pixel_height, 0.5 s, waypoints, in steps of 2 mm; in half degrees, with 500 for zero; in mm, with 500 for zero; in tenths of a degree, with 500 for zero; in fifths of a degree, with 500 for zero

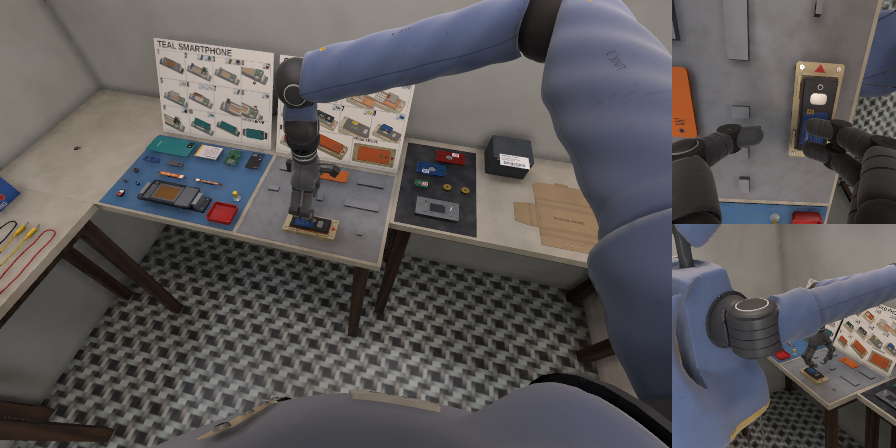R -75 685 560, 0 100 0, -25 0 -97, 47, tips 0 -36 159, 15 34 160, -15 34 160. Base. Head -4 54. Camera 1541, 0 81 58, 100 0 0

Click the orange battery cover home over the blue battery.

R328168422500501500501t500500499i500501500m500501500 B500500500
